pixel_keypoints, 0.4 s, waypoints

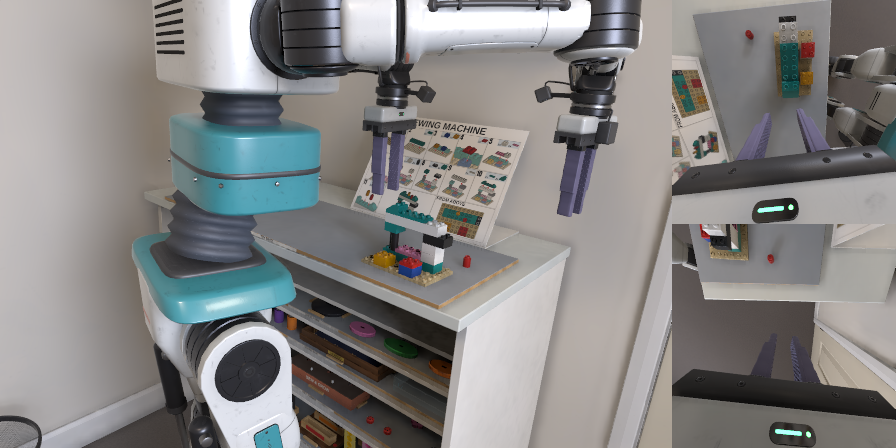R 426 -30 906, -5 95 30, 76 -16 63, 26. L 105 -79 1049, -4 95 30, -63 21 -75, 48. Base. Camera 395, 5 -95 -30

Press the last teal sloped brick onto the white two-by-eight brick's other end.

R745376500 L518361616511442609517433615
